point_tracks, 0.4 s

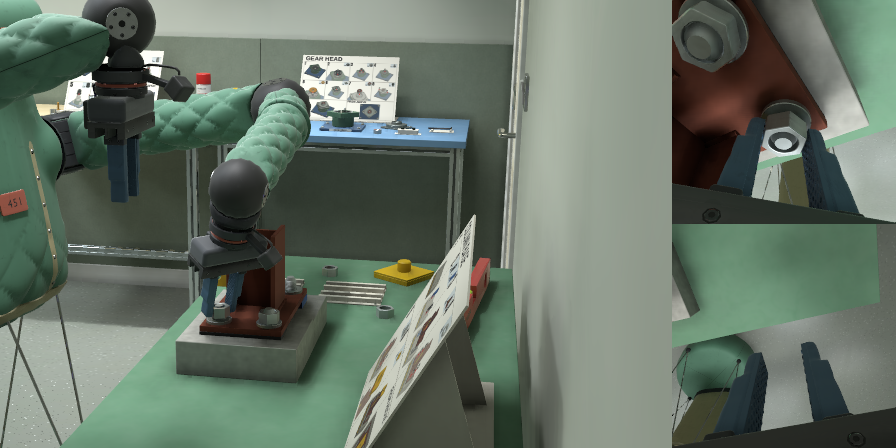R -267 -44 1249, -2 97 25, -15 24 -96, 28. L -183 127 1545, -19 86 46, -80 14 -59, 31. Camera 602, 2 -97 -24
0: (120.6, 93.6, 1.220)
1: (130.8, 184.7, 1.272)
2: (117.2, 192.5, 1.226)
10: (229.3, 238.7, 1.489)
11: (204.0, 307.3, 1.530)
12: (232.1, 301.4, 1.560)

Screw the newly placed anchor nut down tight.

0: (120.6, 93.7, 1.219)
1: (130.8, 184.8, 1.272)
2: (117.2, 192.6, 1.226)
10: (229.2, 239.0, 1.488)
11: (205.2, 307.2, 1.531)
12: (230.6, 301.8, 1.558)
